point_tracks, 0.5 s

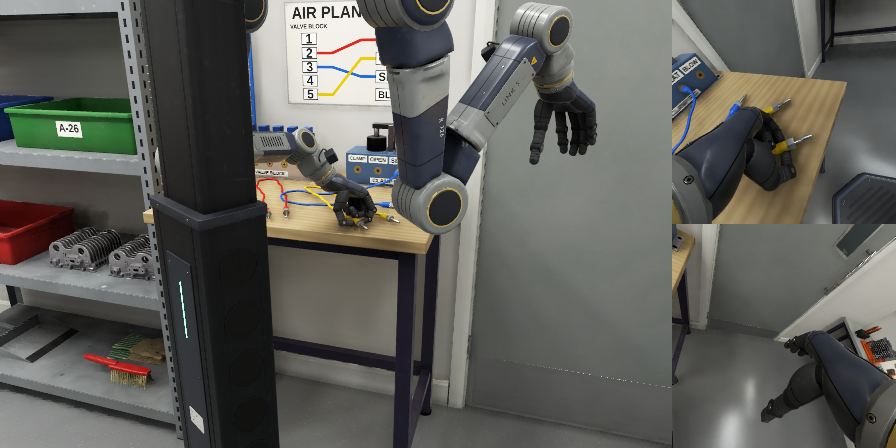R 381 -126 945, 1 94 34, 75 -23 62, 96, tips 15 -12 123, 21 106 124, 4 106 125, -13 107 122, -28 104 102. L 52 8 1271, 15 99 6, -88 16 -45, 7, tips 18 -31 106, 18 -62 108, 6 -44 74, -10 -40 66, -21 -39 60. Base. Camera 1276, -1 -94 -34
0: (559.5, 81.4, 0.905)
1: (533.9, 156.5, 0.909)
2: (566.3, 146.7, 0.981)
3: (0.015, -0.012, 0.123)
4: (0.021, 0.106, 0.124)
5: (0.004, 0.106, 0.125)
6: (-0.013, 0.107, 0.122)
7: (-0.028, 0.104, 0.102)
10: (349.2, 176.4, 1.263)
11: (351.9, 227.4, 1.265)
12: (361.8, 225.5, 1.277)
13: (0.018, -0.031, 0.106)
14: (0.018, -0.062, 0.108)
15: (0.006, -0.044, 0.074)
16: (-0.010, -0.040, 0.066)
17: (-0.021, -0.039, 0.060)
base: (0.000, 0.000, 0.000)

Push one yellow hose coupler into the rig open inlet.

0: (559.5, 81.3, 0.905)
1: (533.9, 156.4, 0.909)
2: (566.4, 146.6, 0.981)
10: (348.9, 170.3, 1.260)
11: (353.0, 221.2, 1.263)
12: (360.2, 219.8, 1.272)
13: (0.018, -0.035, 0.104)
14: (0.019, -0.057, 0.106)
15: (0.006, -0.044, 0.069)
16: (-0.010, -0.040, 0.061)
17: (-0.020, -0.039, 0.055)
